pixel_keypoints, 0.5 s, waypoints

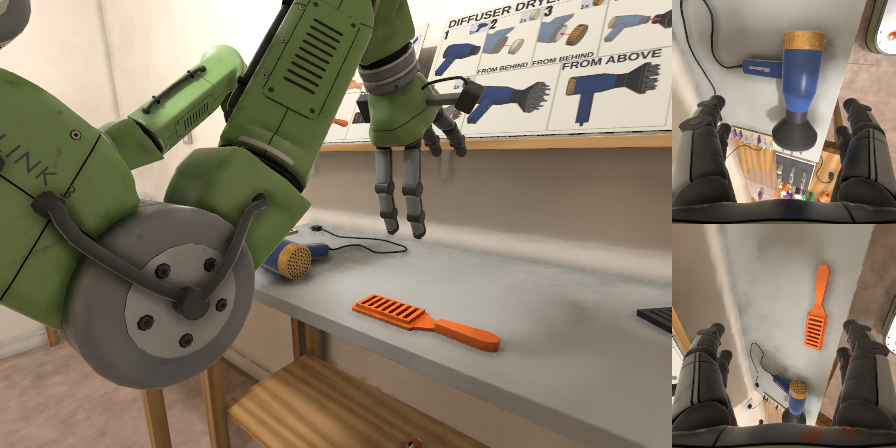R 121 -52 485, 40 67 62, -50 73 -47, 126, tips 18 -75 147, 18 74 147, -18 74 147, -18 -74 146. L -157 -68 810, 19 85 49, -63 48 -60, 126, tips 19 74 147, 18 -74 147, -18 -74 146, -18 74 146. Base. Camera 293, -4 -97 -22

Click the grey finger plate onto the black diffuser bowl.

R563320499t500501500i500500499m500499499r500500500 L424370494415472494464429494t500500500i500500500m500501500r500500500 B500500500
